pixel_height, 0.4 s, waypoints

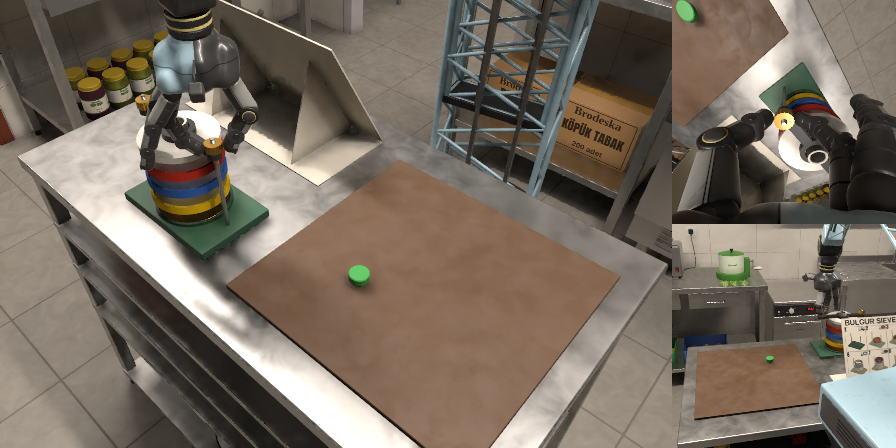R -189 520 722, 0 100 0, -99 0 -12, 27, tips 0 -27 176, 30 95 176, 0 24 178, -30 94 176. Base. Camera 718, 0 69 72, 100 1 0

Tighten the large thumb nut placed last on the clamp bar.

R211140198500486500503t500498500i500517491m500500500r500520489 B500500500
